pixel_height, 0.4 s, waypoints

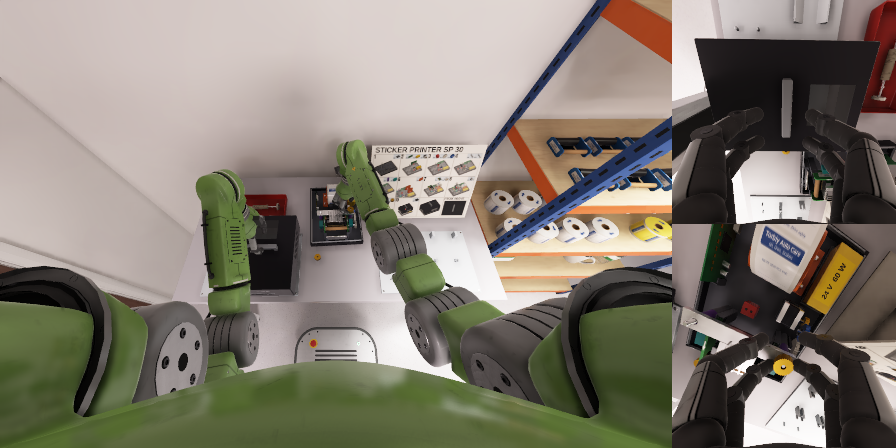R 48 713 492, 1 100 0, 84 0 54, 32, tips 18 -24 147, 18 24 147, -18 17 148, -18 -19 149. L -251 640 309, 0 100 0, 0 0 100, 46, tips 18 31 147, 18 -31 147, -18 -31 146, -18 31 147. Base. Head 0 60. Camera 827, 0 87 50, 100 0 0

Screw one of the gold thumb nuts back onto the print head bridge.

R349204113500536500499m500487495r500510497 L255239187500500500501t500499500i500500499m500500500r500500500 B500500500
